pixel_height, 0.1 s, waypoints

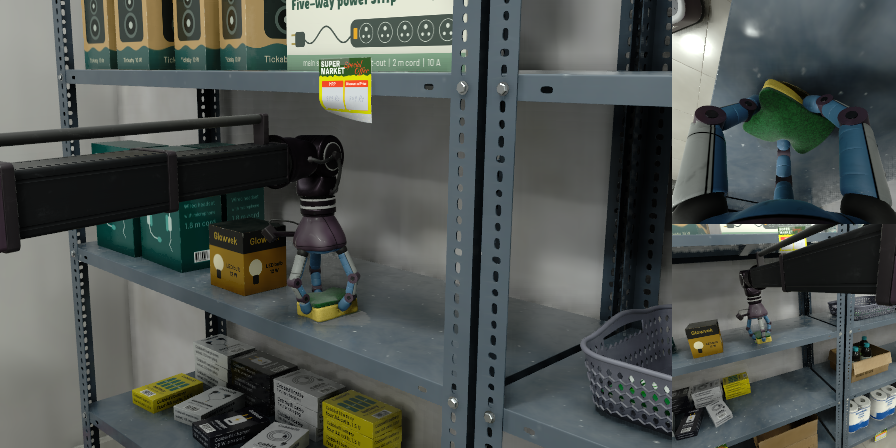R -24 394 1278, 4 100 -4, 74 0 68, 52, tips 0 -34 148, 28 17 148, -31 18 148. Camera 417, 0 20 98, 100 0 0

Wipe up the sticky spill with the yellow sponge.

R314298022500499500484t500505499i494496499m508496499
